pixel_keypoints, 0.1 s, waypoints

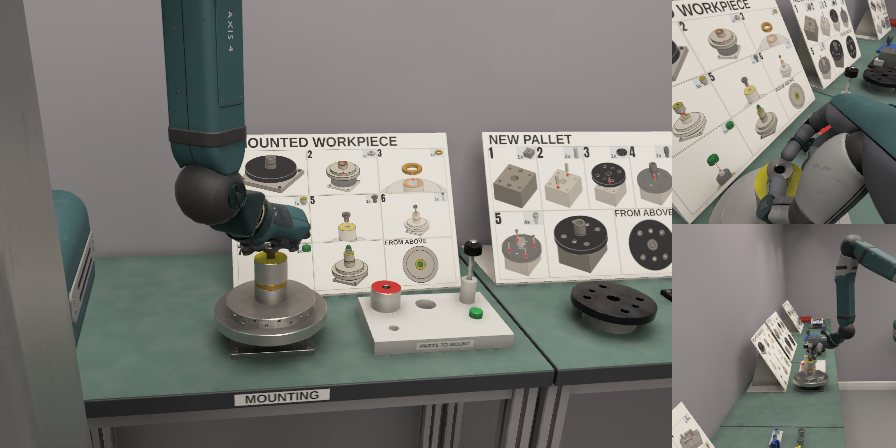R -98 38 860, -27 50 82, 91 -14 39, 10, tips 18 29 107, 18 63 108, 6 45 64. Camera 483, 3 -94 -35

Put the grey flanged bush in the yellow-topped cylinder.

R451479502428543504441540500t500502498i501496498m500500500
